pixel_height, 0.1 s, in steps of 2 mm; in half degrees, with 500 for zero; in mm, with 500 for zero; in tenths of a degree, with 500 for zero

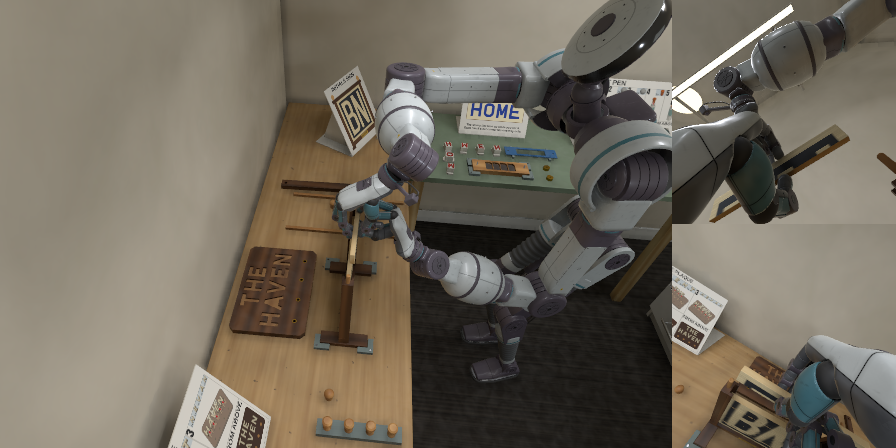R 67 853 795, -1 100 -3, -100 0 10, 7, tips 21 42 153, 29 69 155, 6 70 154. L 71 865 853, -99 -6 11, -6 100 0, 16, tips 26 -33 133, 27 -82 136, 8 -56 78. Base. Camera 1994, 2 72 69, 100 -2 0

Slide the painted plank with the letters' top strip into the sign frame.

R354230571500500500493t502516495i500488496m500496498 L362218563499501498507t500507502i500494499m500501502
